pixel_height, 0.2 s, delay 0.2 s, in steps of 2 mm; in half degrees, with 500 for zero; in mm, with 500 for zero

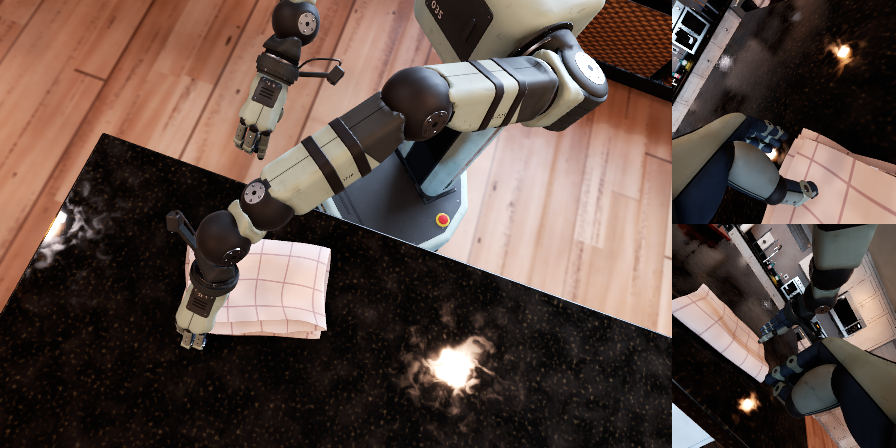R -28 733 361, -20 92 -34, -29 -38 -88, 0, tips 12 40 98, 21 42 106, 3 38 104, -11 42 102. L -103 812 117, 4 99 10, 42 -11 90, 60, tips 14 -8 105, 18 -80 107, 4 -81 106, -11 -81 102. Camera 1765, 13 94 31, 99 -13 0

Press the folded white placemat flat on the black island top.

R256149516500500500501t496495501i500499500m500502501r500500500 L199310478498531498513t498511500i500498499m500499500r500499500
